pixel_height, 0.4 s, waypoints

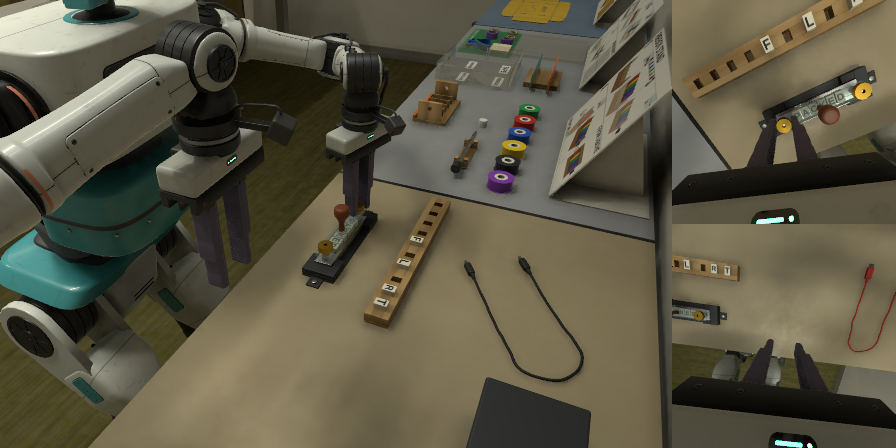R -133 425 520, 0 100 0, -42 0 -91, 39. L 39 562 868, -1 100 1, -66 0 -75, 26. Base. Camera 613, 0 57 82, 100 0 0

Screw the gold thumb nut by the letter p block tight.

R229264188500500500500 L356204051500539501497 B500500500
